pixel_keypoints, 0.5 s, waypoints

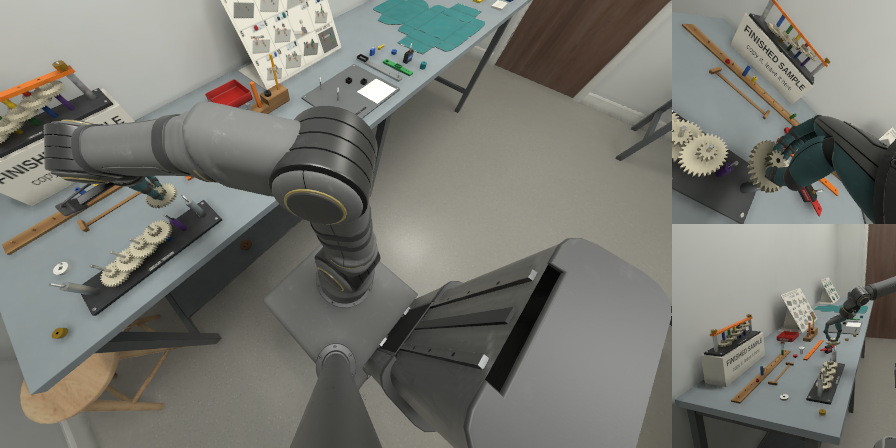R -388 -72 482, 0 44 90, -62 -70 35, 18, tips 13 23 104, 20 53 105, 5 53 105. Base. Camera 551, 0 -44 -90

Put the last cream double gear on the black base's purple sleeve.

R270425546321482542317470531t500515495i498492498m500493497 B500500500
